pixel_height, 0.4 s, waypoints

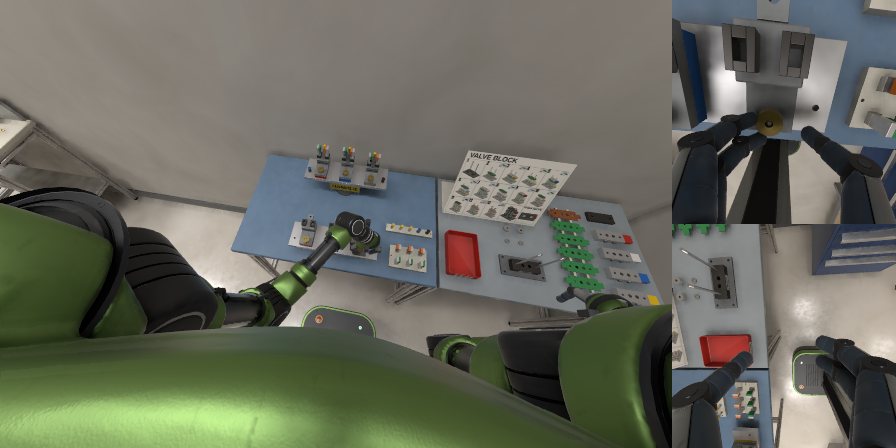R 598 626 39, 17 98 4, -12 6 -99, 69, tips 0 -44 146, 12 42 147, -12 42 147. L 114 868 303, 0 100 0, 98 0 -17, 41, tips 0 27 145, 12 -36 147, -12 -26 146. Base. Camera 962, 0 90 44, 100 0 0

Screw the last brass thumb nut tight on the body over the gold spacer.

R566315335500500500501t500500500i500500500m500500500 L359246092500488500494t500500500i500510499m500501500 B500499500
